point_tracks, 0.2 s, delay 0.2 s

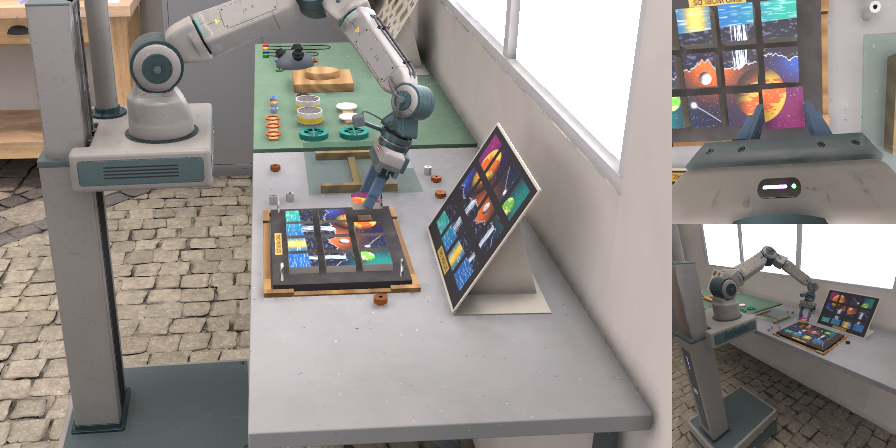R 66 -58 1944, -41 85 34, -10 -41 91, 55. Base. Camera 822, 0 -91 -41
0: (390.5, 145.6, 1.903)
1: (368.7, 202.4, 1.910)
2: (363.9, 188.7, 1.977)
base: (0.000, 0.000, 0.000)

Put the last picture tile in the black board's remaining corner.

0: (390.1, 153.4, 1.907)
1: (367.5, 208.8, 1.919)
2: (364.2, 196.8, 1.979)
base: (0.000, 0.000, 0.001)
